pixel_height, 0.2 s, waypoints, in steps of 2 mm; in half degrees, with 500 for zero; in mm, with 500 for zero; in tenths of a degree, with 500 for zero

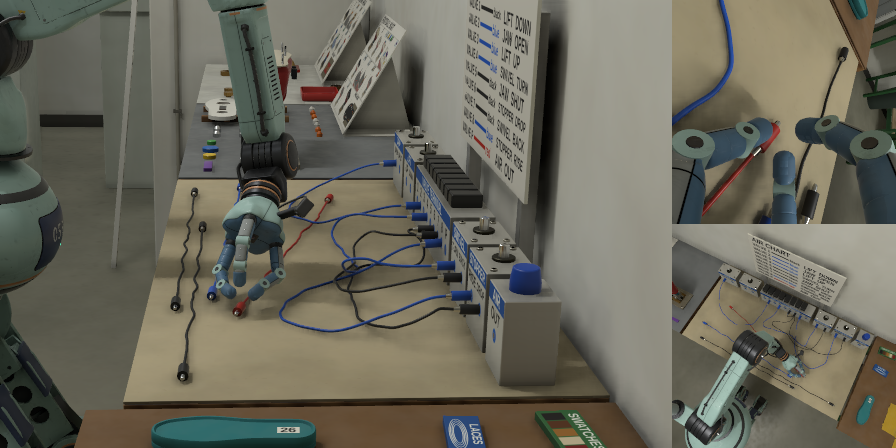R -122 526 1502, -11 56 -82, -89 -42 -16, 21, tips 0 -19 147, 16 9 147, -16 9 146. Base. Camera 1344, 1 28 96, 100 -2 0

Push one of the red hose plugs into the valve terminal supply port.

R240287407500501500499t500500500i500500500m500500500 B500500500
